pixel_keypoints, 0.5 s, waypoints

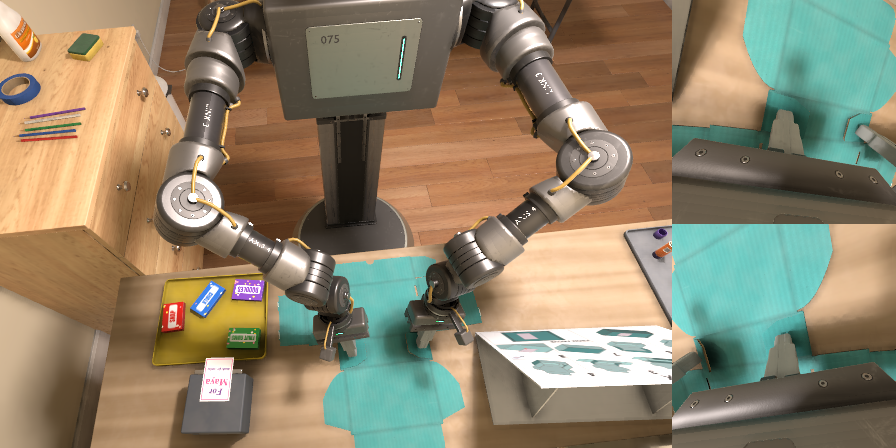R 35 285 888, 26 73 63, -97 20 16, 0. L 194 264 882, -13 77 63, -98 0 -20, 0. Base. Camera 1775, -3 -49 -87

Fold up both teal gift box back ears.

R501641496518685497509687497 L599624504580675505589674504 B500500500
